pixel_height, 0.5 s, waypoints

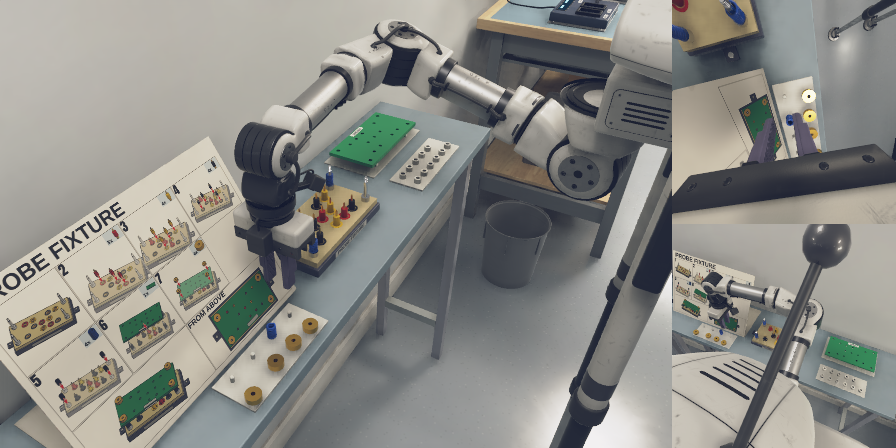R -95 609 654, 1 100 1, 86 0 -51, 25. Base. Camera 710, -1 61 79, 100 1 0

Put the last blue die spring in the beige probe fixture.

R270321035500500501500 B500500500
